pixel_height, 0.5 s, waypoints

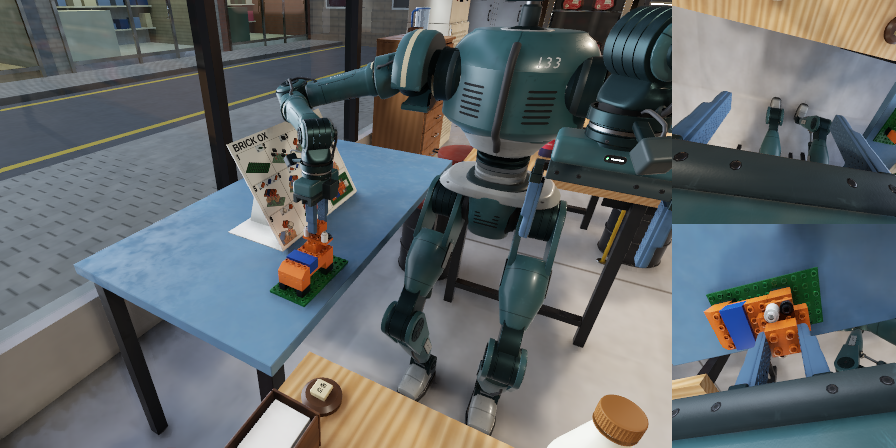R -40 445 767, -1 100 0, 52 1 86, 30. L 289 243 385, 0 100 0, -86 0 51, 110. Base. Camera 575, 0 50 86, 100 0 0

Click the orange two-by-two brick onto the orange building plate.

R316225126500500500470
